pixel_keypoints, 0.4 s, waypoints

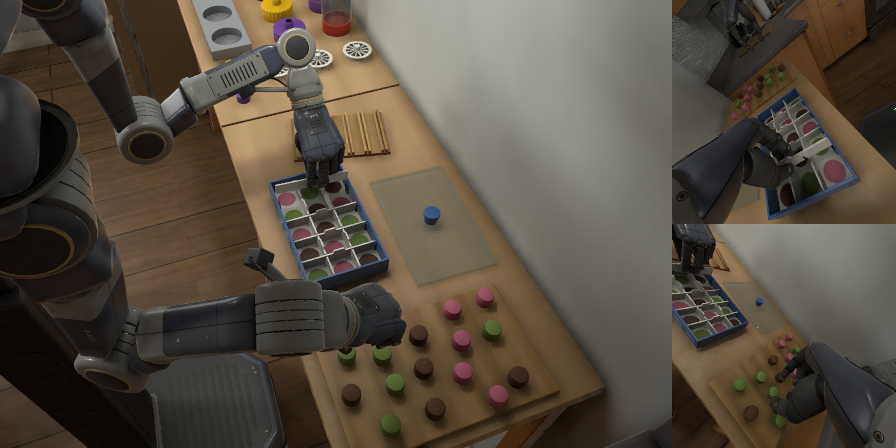R 33 152 753, 0 61 79, 77 -50 39, 18, tips 15 24 124, 15 70 125, 6 43 74, -10 40 66, -21 39 60. L -43 -86 1053, 0 64 77, -37 -71 59, 1, tips 15 -38 124, 24 -54 126, 6 -55 125, -10 -41 64, -22 -39 57. Base. Camera 852, 0 -61 -79

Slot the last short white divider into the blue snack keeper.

R526597500513675501532654499t500500500i500500500m500500499r500500499l500500500 L474359506475429502478437505t500498500i500501500m500501499r500500499l500500500 B500500500
